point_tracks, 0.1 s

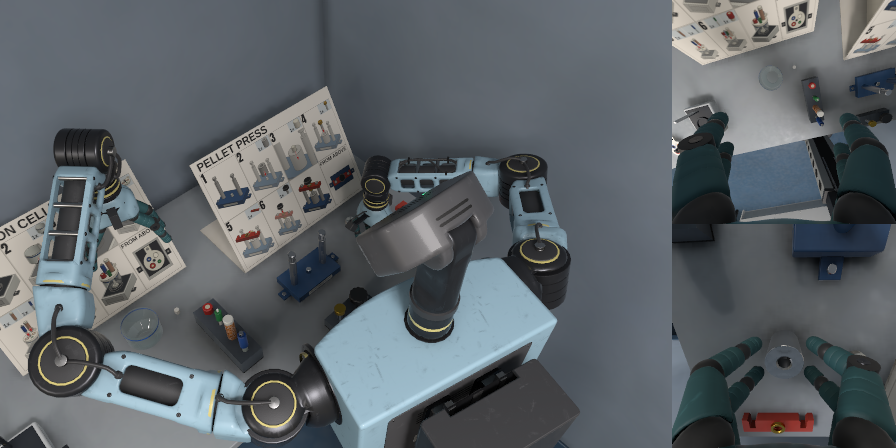R 92 37 1441, 0 65 76, -70 -54 47, 45, tips 19 -30 131, 19 31 131, -19 31 131, -19 -31 131. L -371 35 1028, 1 65 76, 88 -37 31, 112, tips 19 66 131, 19 -66 131, -19 -66 131, -19 66 131. Base. Camera 1165, 0 -65 -76
0: (374.5, 205.4, 1.350)
1: (381.8, 245.3, 1.425)
2: (362.8, 230.8, 1.456)
3: (0.019, -0.030, 0.131)
4: (0.019, 0.031, 0.131)
5: (-0.019, 0.031, 0.131)
6: (-0.019, -0.031, 0.131)
10: (105.0, 196.3, 0.937)
11: (161.8, 228.8, 1.049)
12: (88.3, 257.0, 1.008)
13: (0.019, 0.066, 0.131)
14: (0.019, -0.066, 0.131)
15: (-0.019, -0.066, 0.131)
16: (-0.019, 0.066, 0.131)
base: (0.000, 0.000, 0.000)

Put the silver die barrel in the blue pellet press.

0: (374.5, 205.4, 1.349)
1: (378.6, 242.8, 1.431)
2: (365.9, 233.2, 1.451)
3: (0.019, -0.018, 0.131)
4: (0.019, 0.019, 0.131)
5: (-0.019, 0.019, 0.131)
6: (-0.019, -0.018, 0.131)
10: (105.2, 196.2, 0.937)
11: (161.9, 228.8, 1.049)
12: (88.4, 256.9, 1.008)
